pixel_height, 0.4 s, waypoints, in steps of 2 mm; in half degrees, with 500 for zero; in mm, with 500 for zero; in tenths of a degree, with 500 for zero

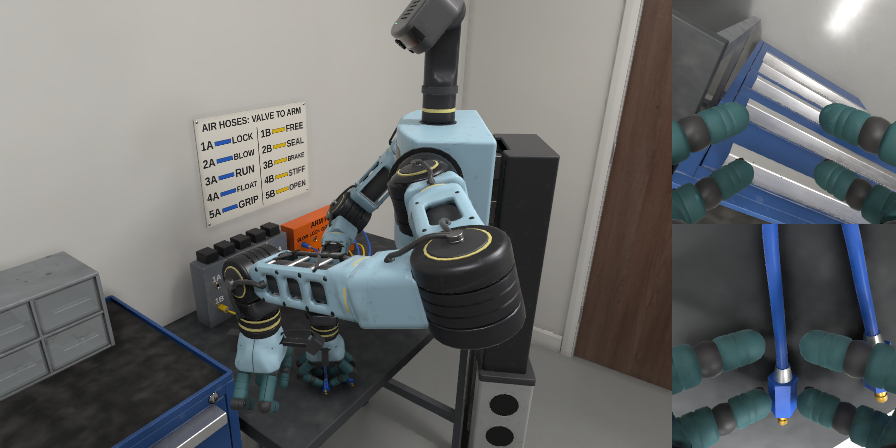R -35 732 862, 0 100 -1, 100 0 2, 16, tips 19 -17 107, 19 15 106, -19 15 106, -19 -15 106. L -114 519 575, 0 100 1, -16 1 -99, 33, tips 19 25 110, 19 -25 110, -19 -25 110, -19 25 109. Base. Camera 1549, -1 37 93, 100 2 0

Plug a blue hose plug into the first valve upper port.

R325385405501501501507t500498501i500505503m500505503r500495503 L267400515500500500501t500500500i500500500m500500500r500500500 B500500500
